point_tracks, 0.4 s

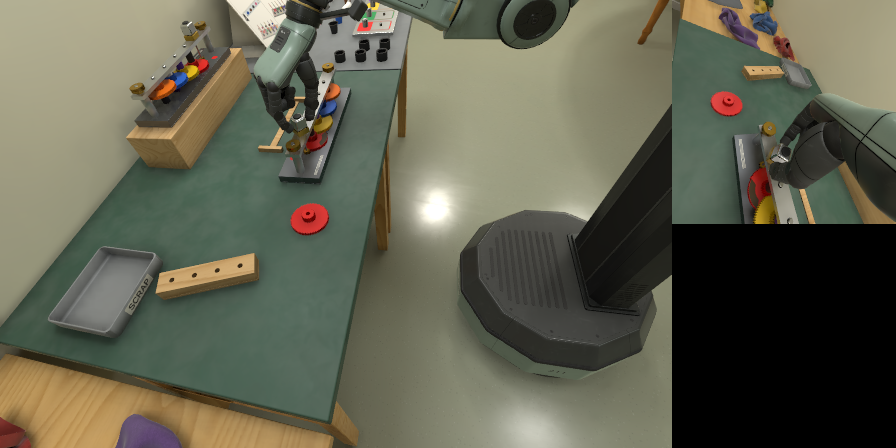R -74 -208 663, 15 61 78, -79 55 -27, 16, tips 19 31 149, 20 81 150, 8 53 89, -13 48 80. Base. Camera 1310, -15 -61 -78
0: (280.5, 57.4, 0.569)
1: (304.8, 113.5, 0.668)
2: (289.7, 122.0, 0.658)
3: (0.019, 0.031, 0.149)
4: (0.020, 0.081, 0.150)
5: (0.008, 0.053, 0.089)
6: (-0.013, 0.048, 0.080)
base: (0.000, 0.000, 0.000)

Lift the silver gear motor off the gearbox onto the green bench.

0: (280.5, 57.4, 0.569)
1: (302.9, 114.6, 0.667)
2: (291.6, 120.9, 0.659)
3: (0.019, 0.037, 0.149)
4: (0.020, 0.074, 0.150)
6: (-0.013, 0.048, 0.079)
